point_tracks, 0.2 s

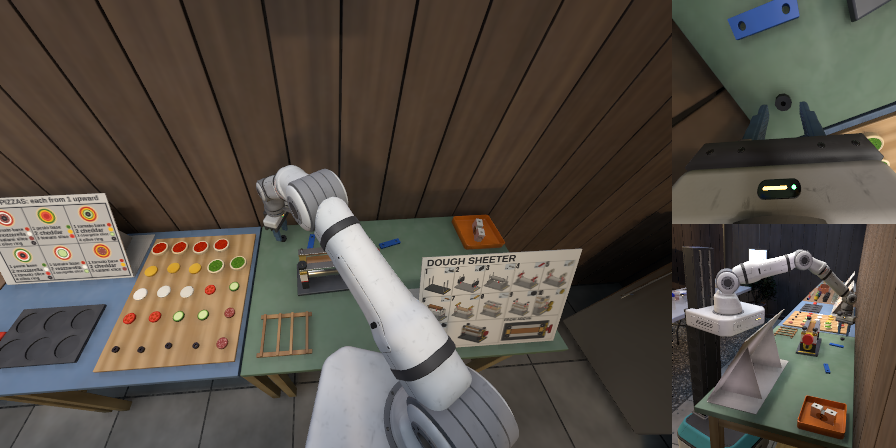R -207 34 973, 0 65 76, -29 72 -63, 44. Base. Camera 810, 0 -65 -76
0: (275.0, 210.0, 0.883)
1: (284.2, 225.7, 0.993)
2: (277.0, 238.3, 0.953)
base: (0.000, 0.000, 0.000)

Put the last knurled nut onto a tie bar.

0: (275.7, 212.5, 0.893)
1: (284.7, 227.8, 1.004)
2: (277.6, 240.2, 0.964)
